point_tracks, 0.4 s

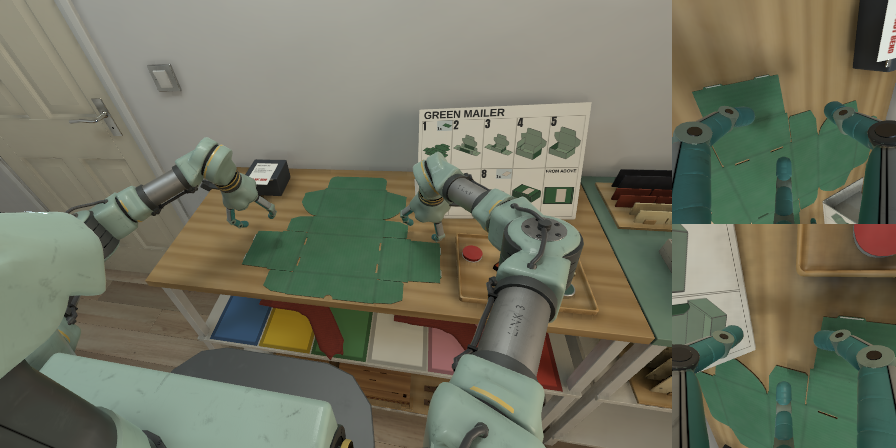R 244 -3 922, 17 41 90, -61 76 -23, 77, tips 0 -54 147, 37 21 147, -37 21 147. L -215 -32 929, 20 43 88, -24 -85 46, 76, tips 0 54 147, 36 -21 147, -36 -21 147. Base. Camera 1506, -11 -72 -69
0: (429.5, 200.8, 0.815)
1: (435.8, 208.2, 0.933)
2: (416.1, 235.6, 0.911)
3: (0.000, -0.054, 0.147)
4: (0.037, 0.021, 0.147)
5: (-0.037, 0.021, 0.147)
10: (235.3, 188.2, 0.823)
11: (253.2, 196.6, 0.951)
12: (257.8, 226.2, 0.907)
13: (0.000, 0.054, 0.147)
14: (0.036, -0.021, 0.147)
15: (-0.036, -0.021, 0.147)
base: (0.000, 0.000, 0.000)

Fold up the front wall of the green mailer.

0: (428.9, 201.4, 0.821)
1: (431.7, 213.5, 0.936)
2: (419.3, 230.7, 0.922)
3: (0.000, -0.036, 0.147)
4: (0.020, 0.012, 0.147)
5: (-0.020, 0.012, 0.147)
10: (245.2, 191.0, 0.867)
11: (259.6, 203.4, 0.988)
12: (265.4, 220.5, 0.961)
13: (0.000, 0.035, 0.147)
14: (0.019, -0.011, 0.147)
15: (-0.019, -0.011, 0.147)
